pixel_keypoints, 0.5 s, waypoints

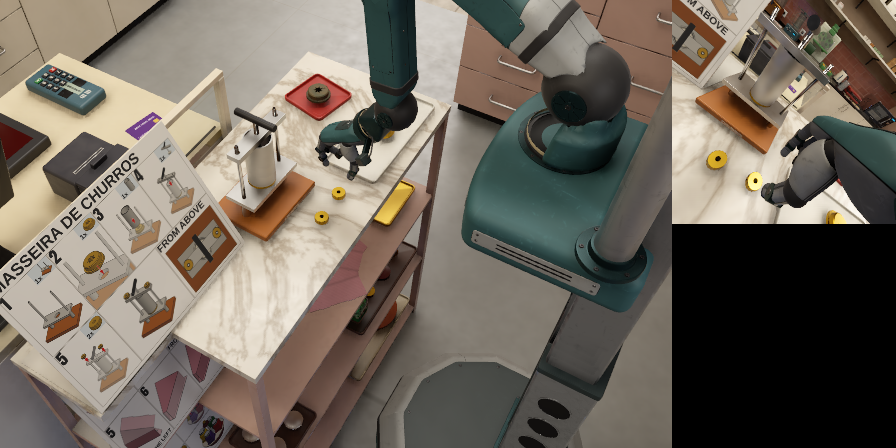R 4 -114 1419, 0 62 78, -80 -46 37, 29, tips 15 16 124, 15 77 125, 6 43 74. Base. Camera 1135, 0 -62 -78

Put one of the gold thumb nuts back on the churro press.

R501379531510447530493434528t500500500i499500500m499500499 B500500500
